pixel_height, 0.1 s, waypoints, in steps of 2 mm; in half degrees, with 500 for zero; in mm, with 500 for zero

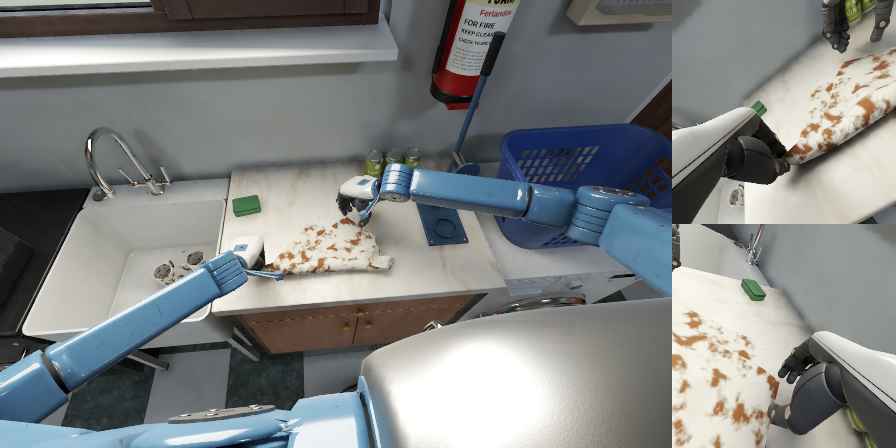R 62 824 598, 0 100 -2, -66 2 75, 50, tips 21 31 177, 30 102 178, 6 102 178, -18 103 173, -39 106 155. L -231 846 406, 0 100 0, 8 0 -100, 0, tips 18 -70 174, 25 -81 180, 4 -70 178, -18 -70 172, -40 -73 155. Camera 1791, 0 82 57, 100 0 0

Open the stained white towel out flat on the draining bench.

R351220469502498501499t500501500i500500500m500500500r500500500l500500500 L260270473500500499501t508469484i502530488m503511494r500500500
